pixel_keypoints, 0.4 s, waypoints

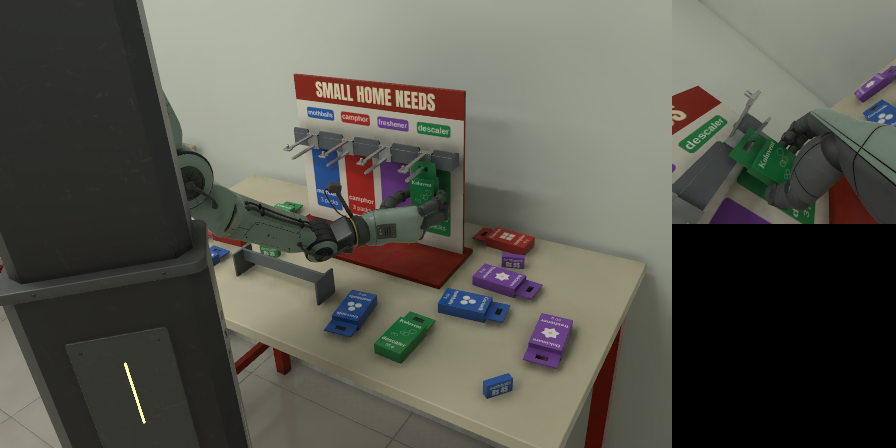R 191 -58 1334, 56 -44 71, 83 20 -53, 57, tips 19 16 149, 31 91 150, 8 92 150, -13 52 68. Base. Camera 1522, -9 -88 -47

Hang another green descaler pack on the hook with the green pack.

R560494500568453503606464497t501495500i500510500m500509500r500497510 B500500500
